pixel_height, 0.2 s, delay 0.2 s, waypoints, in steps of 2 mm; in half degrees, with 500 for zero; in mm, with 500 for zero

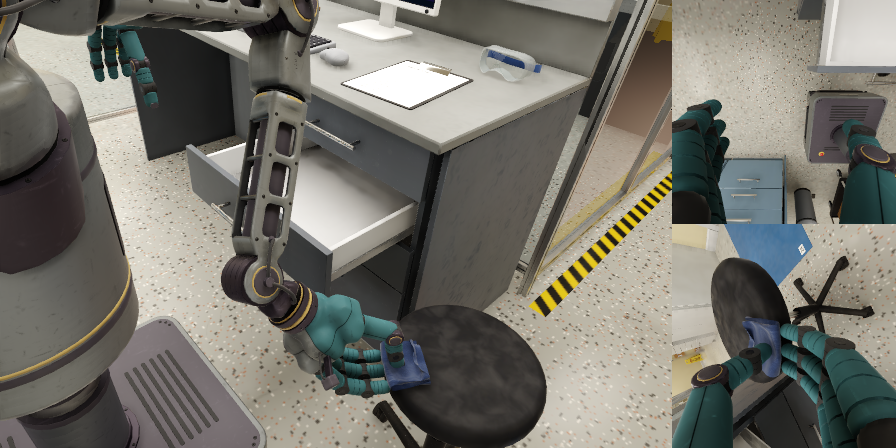R 129 765 557, 67 74 9, -73 67 -9, 15, tips 0 -36 232, 37 6 235, 0 7 235, -37 8 235. L -507 444 1163, 0 100 0, 67 0 -74, 202, tips 0 120 232, 37 -117 234, 0 -117 234, -37 -117 234. Camera 1324, 3 60 80, 100 -6 0

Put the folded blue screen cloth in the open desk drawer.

R378364282499500509485t500511497i500496498m500496498r500496498 L129082440500500500500
